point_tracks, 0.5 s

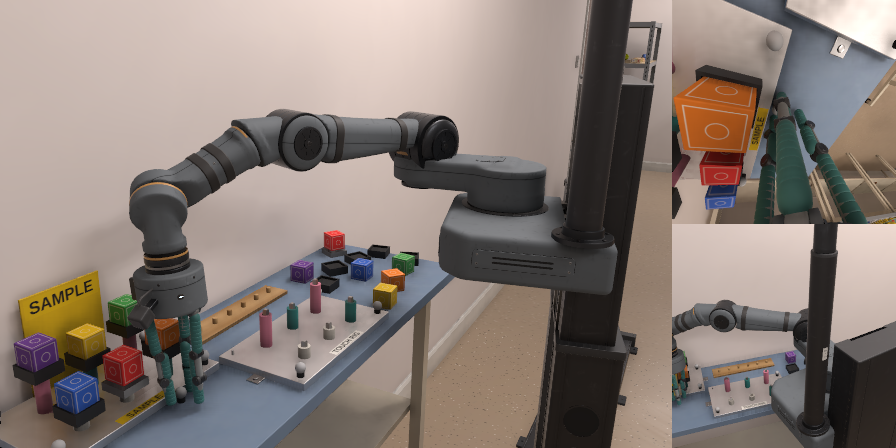R -230 255 946, 7 97 25, 87 -18 46, 33. Base. Camera 543, 0 -96 -29
0: (174.6, 316.7, 0.917)
1: (168.0, 394.9, 0.934)
2: (202.1, 384.1, 0.959)
base: (0.000, 0.000, 0.000)

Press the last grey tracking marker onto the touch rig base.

0: (173.7, 316.8, 0.919)
1: (169.7, 394.0, 0.938)
2: (198.8, 384.8, 0.959)
